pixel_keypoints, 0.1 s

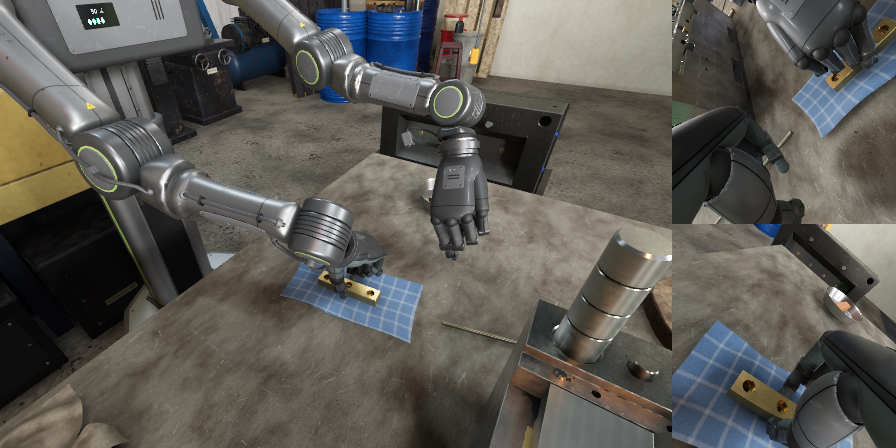R 24 119 664, 2 80 60, 48 -54 70, 11, tips 18 36 148, 18 76 149, 8 54 75, -12 51 67, -26 50 60. L 228 35 637, 38 72 58, 39 -69 61, 19, tips 18 -30 148, 18 -82 149, 7 -51 88, -12 -48 79, -26 -46 71. Camera 515, -2 -80 -60

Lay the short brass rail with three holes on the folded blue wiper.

R511517499508598496516579502t500500500i500500500m500499501r500500500l500500500 L607453500620513503617540497t500500500i500500500m500500500r500500499l500500500
